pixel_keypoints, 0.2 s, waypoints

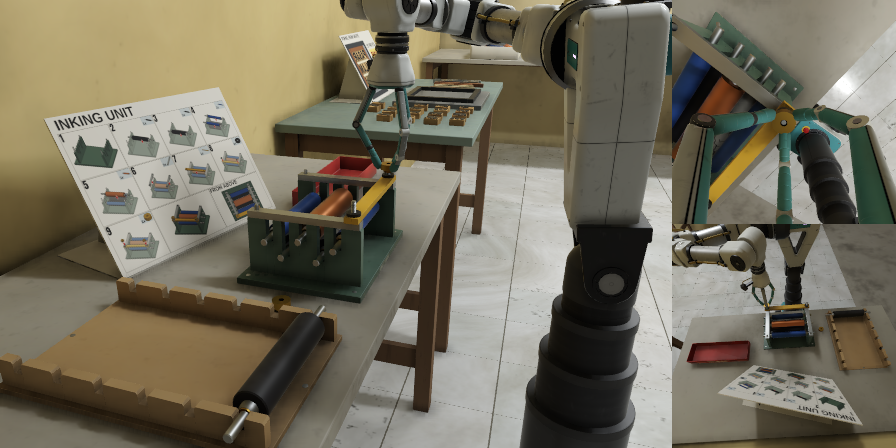R 100 -114 1097, 1 93 37, 99 5 -15, 22, tips 0 -18 199, 15 10 199, -15 9 199. Camera 457, 0 -93 -37

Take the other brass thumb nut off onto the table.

R553313499544409491557406506t500518494i478484490m524485489
